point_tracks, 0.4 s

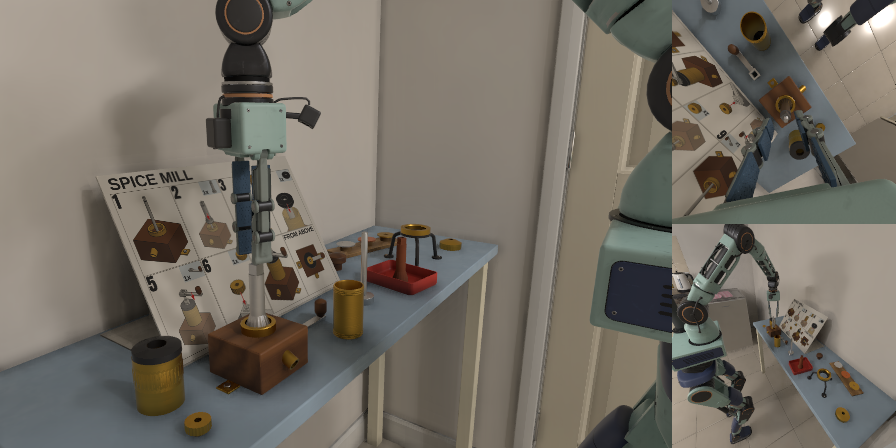R -112 25 627, -1 97 23, 56 20 -80, 39. Base. Camera 357, 1 -97 -23
0: (248.9, 151.9, 0.599)
1: (243.3, 236.8, 0.650)
2: (261.8, 246.8, 0.603)
base: (0.000, 0.000, 0.000)

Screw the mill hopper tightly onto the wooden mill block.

0: (225.4, 139.0, 0.576)
1: (206.9, 228.8, 0.622)
2: (253.7, 236.8, 0.585)
